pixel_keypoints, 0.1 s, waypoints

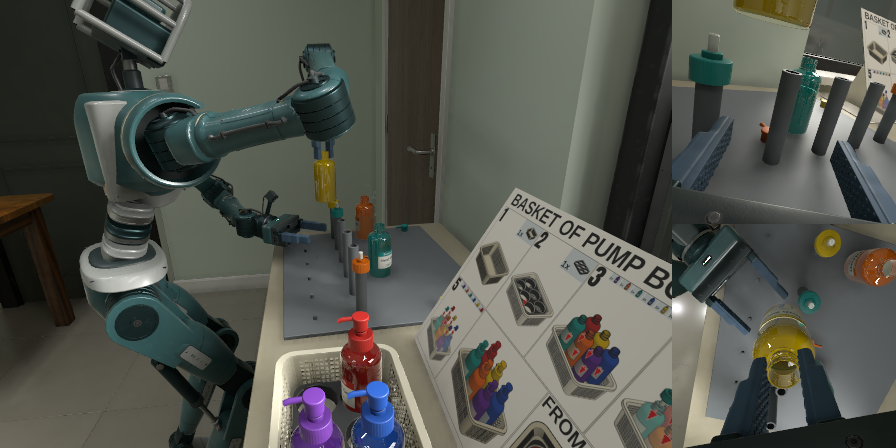R -29 -169 913, 4 94 34, 81 -23 54, 23. L -55 23 966, 91 11 -40, -42 32 -85, 80. Base. Camera 1241, -4 -94 -34

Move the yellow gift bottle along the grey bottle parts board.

R479315497479394503485393491 L438504500468523500486502500
